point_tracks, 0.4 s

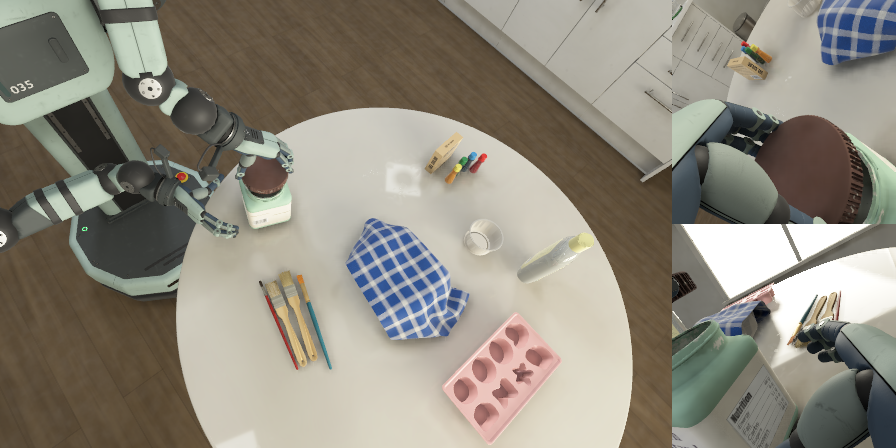R -228 -48 844, 89 -16 43, 33 87 -36, 81, tips 13 -28 93, 18 106 93, 3 107 94, -10 107 91. L -142 -104 770, -9 44 89, -96 19 -20, 81, tips 12 12 103, 18 -90 104, 3 -88 105, -11 -84 102. Camera 833, 12 -42 -90
0: (171.7, 209.0, 0.792)
1: (225.3, 181.9, 0.862)
2: (236.1, 221.2, 0.825)
3: (0.013, -0.028, 0.093)
4: (0.018, 0.106, 0.093)
5: (0.003, 0.107, 0.094)
6: (-0.010, 0.107, 0.091)
10: (259.1, 131.0, 0.663)
11: (238.5, 174.9, 0.760)
12: (288.8, 166.4, 0.780)
13: (0.012, 0.012, 0.103)
14: (0.018, -0.090, 0.104)
15: (0.003, -0.088, 0.105)
16: (-0.011, -0.084, 0.102)

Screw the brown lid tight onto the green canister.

0: (173.2, 208.5, 0.793)
1: (226.6, 181.6, 0.863)
2: (237.4, 220.7, 0.827)
6: (-0.011, 0.107, 0.091)
10: (258.8, 131.0, 0.663)
11: (240.3, 174.5, 0.761)
12: (286.7, 166.7, 0.779)
13: (0.012, -0.009, 0.107)
14: (0.017, -0.079, 0.107)
15: (0.004, -0.081, 0.106)
16: (-0.010, -0.079, 0.103)
